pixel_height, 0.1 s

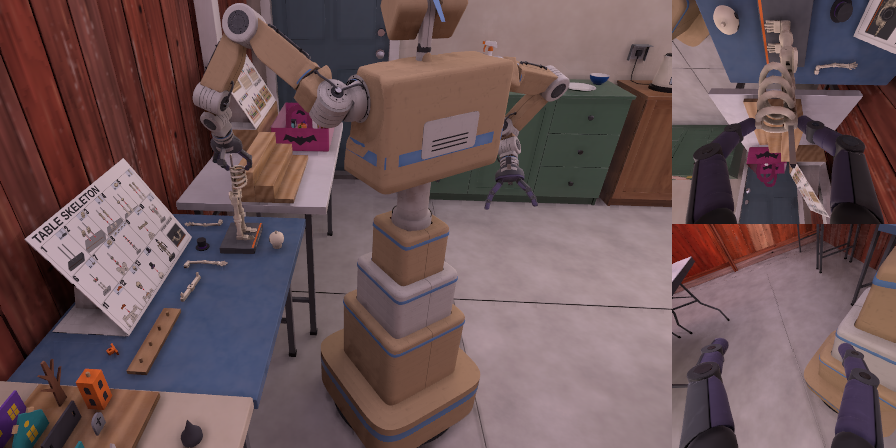R 575 718 1282, -16 51 -85, -91 26 33, 126, tips 0 -74 146, 0 74 147. L -333 594 1316, 1 87 49, -100 0 1, 45, tips 0 23 146, 0 -39 146. Base. Camera 881, 0 53 85, 100 1 0

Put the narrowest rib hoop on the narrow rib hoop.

R509203163i500500500 L234166287500500500508t500505500i500495500 B500500500
